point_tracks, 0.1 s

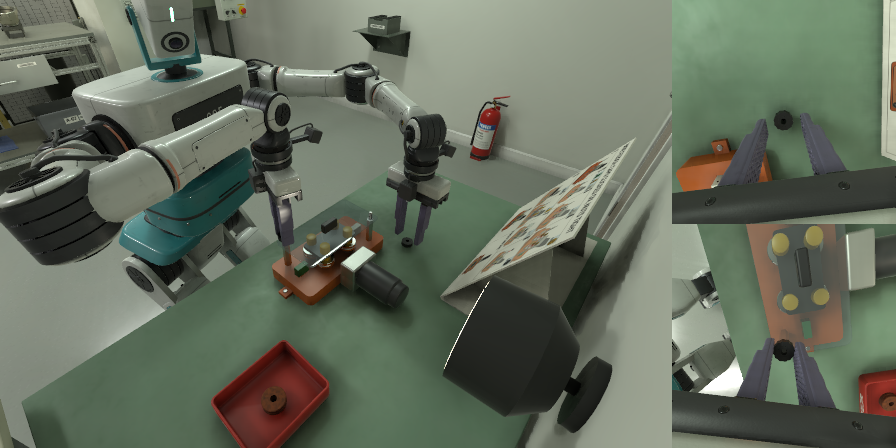R -106 20 695, 1 77 64, 47 56 -68, 27. L 175 23 810, 1 77 63, 70 44 -55, 44. Base. Camera 575, -1 -77 -64
0: (276.3, 183.8, 0.618)
1: (279.4, 226.5, 0.711)
2: (287.6, 239.7, 0.679)
10: (414.9, 191.0, 0.734)
11: (419.3, 238.9, 0.792)
12: (397.2, 226.6, 0.828)
base: (0.000, 0.000, 0.000)

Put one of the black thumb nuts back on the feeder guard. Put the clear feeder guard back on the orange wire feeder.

0: (276.0, 184.0, 0.618)
1: (282.9, 226.6, 0.711)
2: (283.7, 240.3, 0.678)
10: (414.9, 191.0, 0.734)
11: (419.3, 239.0, 0.792)
12: (397.2, 226.7, 0.828)
